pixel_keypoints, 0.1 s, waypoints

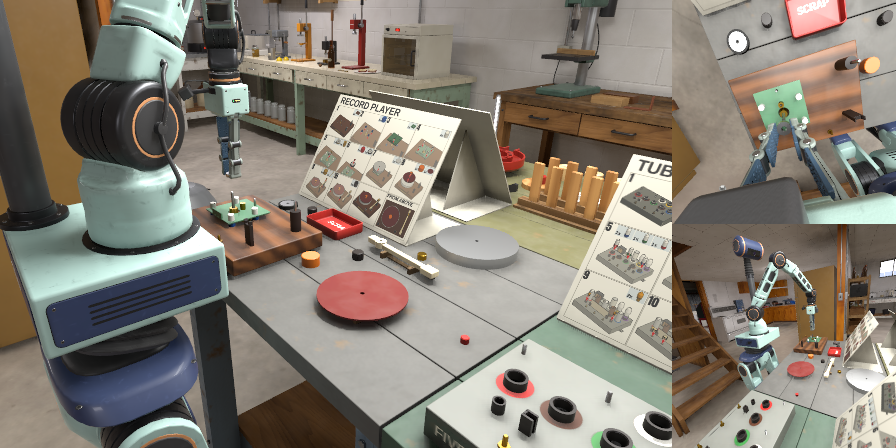R -234 -127 1103, -1 92 40, 61 32 -72, 23. Base. Camera 487, 0 -92 -40

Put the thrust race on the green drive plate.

R391348508394426500397429515 B500500500
